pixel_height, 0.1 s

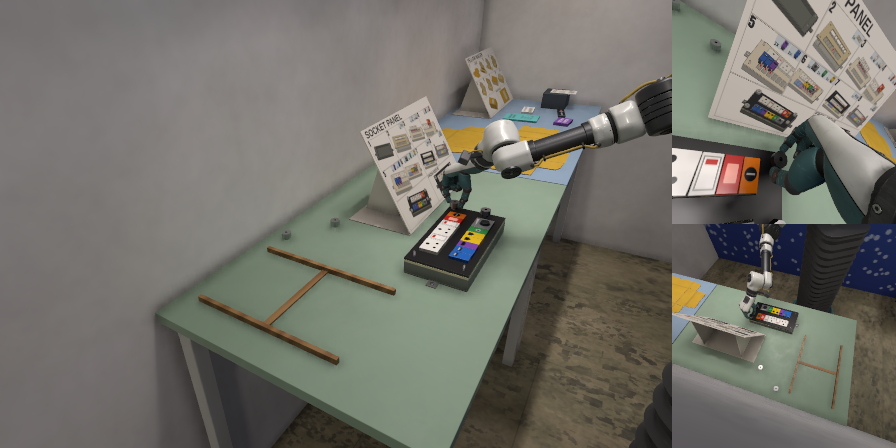R 299 530 1061, 0 100 0, -57 0 82, 15, tips 17 26 124, 16 67 125, 7 45 69, -10 42 62, -21 41 56. Base. Camera 599, -2 48 87, 100 4 0

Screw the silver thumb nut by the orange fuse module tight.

R454200068500500500496t486504500i513497500m500500500r500500499l500500500 B500500500
